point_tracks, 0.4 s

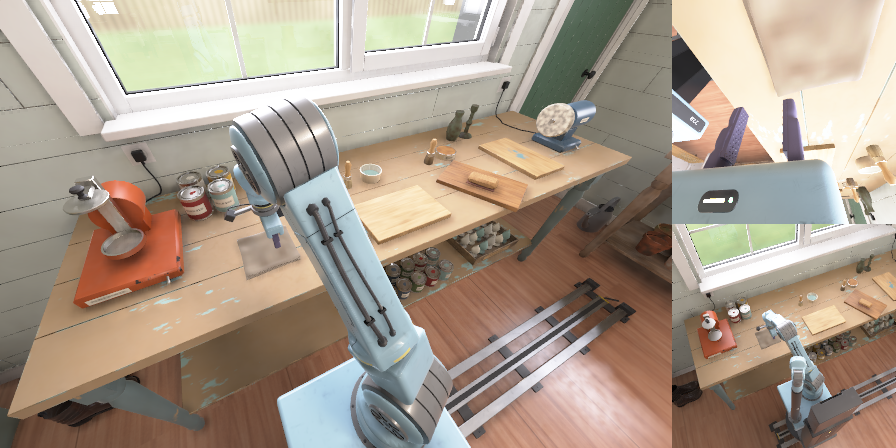R -181 24 718, 1 72 70, -43 -63 65, 43. Base. Camera 1526, 0 -71 -70
0: (262.5, 198.3, 0.634)
1: (274.4, 238.7, 0.698)
2: (268.5, 224.4, 0.738)
base: (0.000, 0.000, 0.000)

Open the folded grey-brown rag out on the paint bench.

0: (263.0, 198.0, 0.634)
1: (274.8, 238.4, 0.698)
2: (268.8, 224.2, 0.738)
base: (0.000, 0.034, 0.000)
